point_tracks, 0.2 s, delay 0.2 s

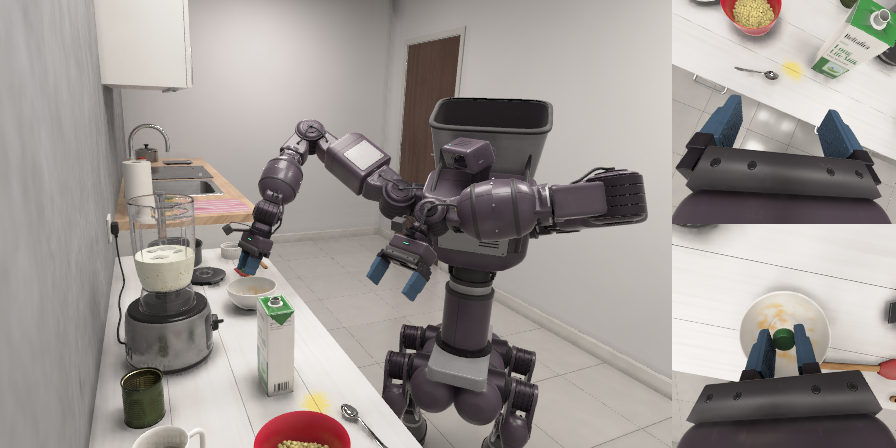R -264 132 1318, -34 94 -1, -69 -24 68, 26. L 116 126 931, -55 81 -22, -62 -22 75, 94. Camera 1398, 4 -97 -26
0: (259.9, 229.3, 1.319)
1: (250.3, 269.8, 1.303)
2: (241.8, 264.9, 1.334)
10: (419.4, 236.3, 0.957)
11: (372.0, 274.7, 0.974)
12: (410.9, 292.1, 0.888)

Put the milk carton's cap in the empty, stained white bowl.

0: (259.5, 230.1, 1.329)
1: (247.3, 268.8, 1.320)
2: (244.0, 266.8, 1.335)
10: (419.6, 236.2, 0.956)
11: (372.1, 274.7, 0.973)
12: (411.1, 292.0, 0.887)
